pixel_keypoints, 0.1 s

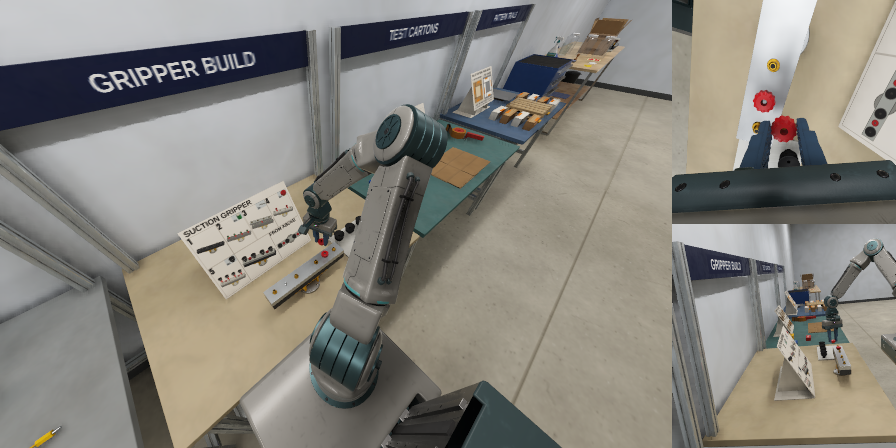R -55 62 847, 0 68 73, -89 -32 31, 27. Base. Camera 826, 0 -68 -73

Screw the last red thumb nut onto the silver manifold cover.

R471502457477536469471536453 B500500500
